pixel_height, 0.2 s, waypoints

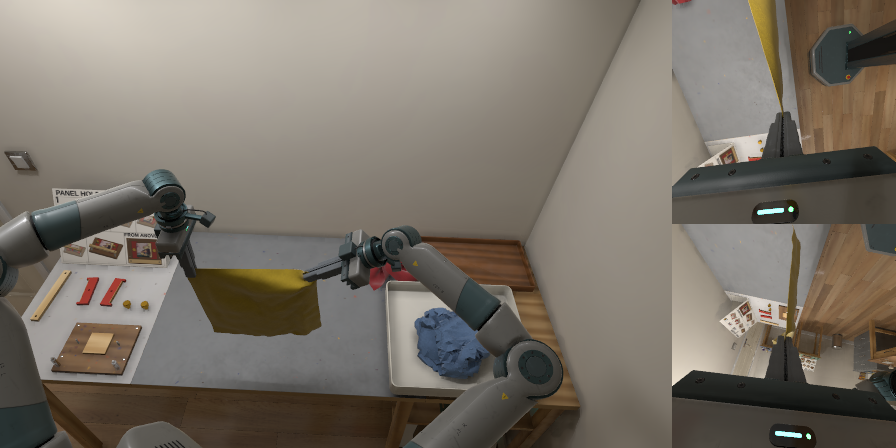R -50 842 673, -78 61 14, -10 11 -99, 2. L -345 845 685, 0 100 0, -5 0 -100, 2. Base. Camera 1349, 1 70 71, 100 -2 0

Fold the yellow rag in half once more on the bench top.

R310274506499501500498 L191270503500501500498 B500500500
